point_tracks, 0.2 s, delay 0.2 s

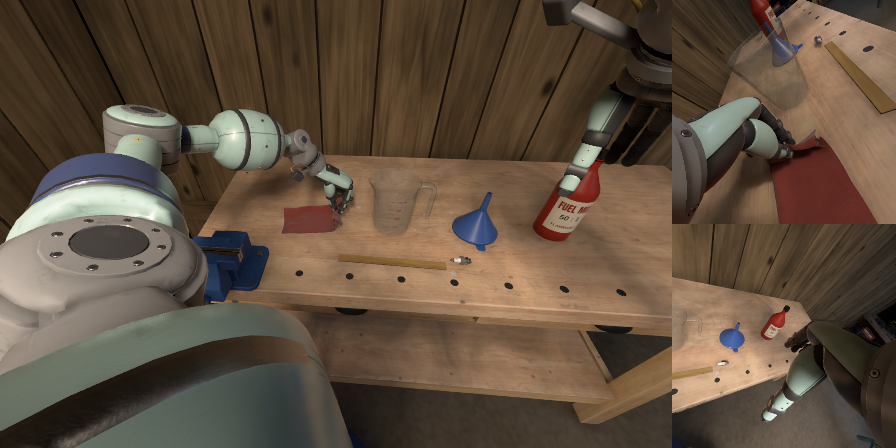R 298 -67 346, 1 74 68, 76 -44 47, 96, tips 15 -12 123, 21 106 124, 4 106 125, -13 107 122. L 7 -45 815, 0 73 68, -99 9 -9, 0, tips 15 -39 126, 25 -51 126, 6 -52 126, -10 -41 58. Camera 553, -1 -74 -68
0: (661.7, 51.7, 0.265)
1: (567.2, 184.9, 0.318)
2: (602.3, 150.5, 0.373)
3: (0.015, -0.012, 0.123)
4: (0.021, 0.106, 0.124)
5: (0.004, 0.106, 0.125)
6: (-0.013, 0.107, 0.122)
10: (337.6, 170.2, 0.733)
11: (333.9, 207.2, 0.814)
12: (340.9, 206.6, 0.816)
13: (0.015, -0.039, 0.126)
14: (0.025, -0.051, 0.126)
15: (0.006, -0.052, 0.126)
16: (-0.010, -0.041, 0.058)

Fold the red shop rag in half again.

0: (662.7, 51.4, 0.263)
1: (567.6, 185.2, 0.317)
2: (602.8, 150.5, 0.372)
10: (314.4, 164.0, 0.714)
11: (312.9, 202.5, 0.795)
12: (320.3, 201.9, 0.797)
13: (0.017, -0.058, 0.119)
14: (0.022, -0.044, 0.123)
15: (0.005, -0.044, 0.122)
16: (-0.010, -0.044, 0.056)
